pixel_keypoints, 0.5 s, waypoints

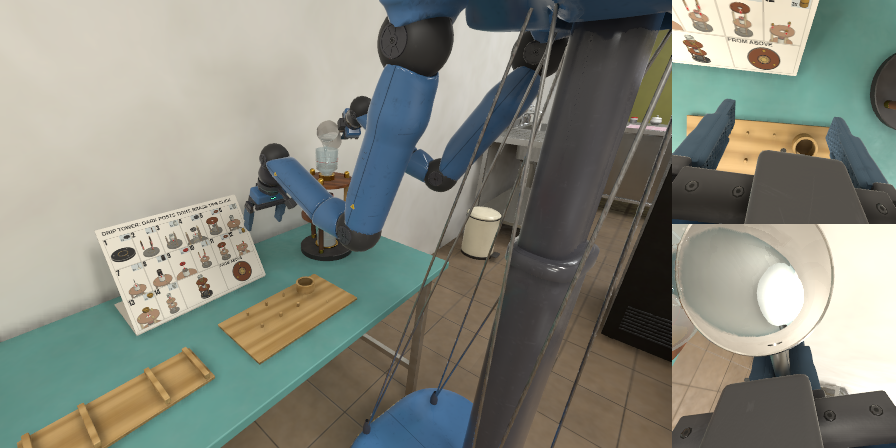R 33 -337 1287, -21 10 97, -9 -99 8, 15. L -218 -10 1037, -26 73 63, 74 -27 62, 94. Base. Camera 662, 1 -91 -41

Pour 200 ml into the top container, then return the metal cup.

R516348497508367498507360496 L433447500
